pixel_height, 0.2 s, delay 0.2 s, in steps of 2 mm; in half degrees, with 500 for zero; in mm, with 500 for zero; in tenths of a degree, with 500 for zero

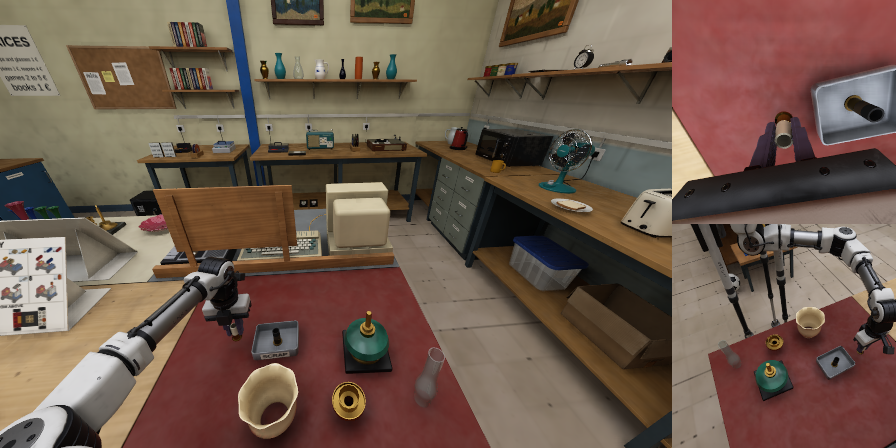R -295 616 465, 0 100 0, 99 0 11, 20. Base. Camera 1500, 0 49 87, 100 0 0

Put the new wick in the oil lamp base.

R233318466500500500496
